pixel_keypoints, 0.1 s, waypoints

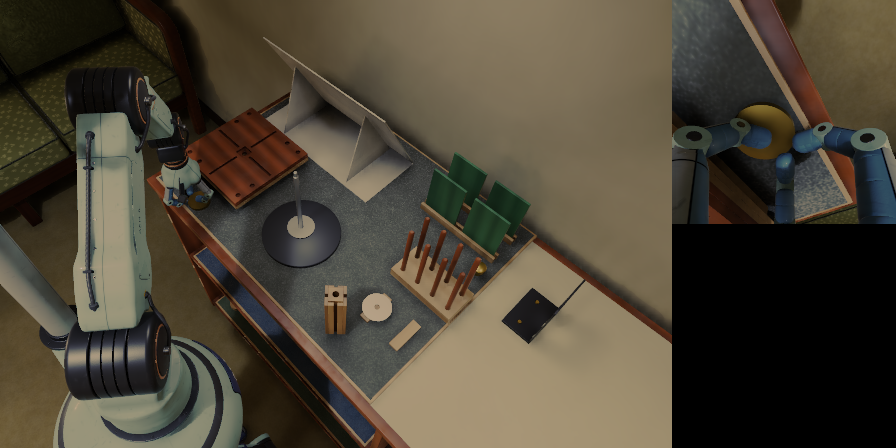R -379 -66 1297, 0 56 83, -96 -23 16, 20, tips 0 -22 132, 14 10 131, -14 9 132. Base. Camera 1876, 0 -56 -83

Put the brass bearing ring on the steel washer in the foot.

R344415495360461497351457495t500506497i496493496m507493494 B500500500
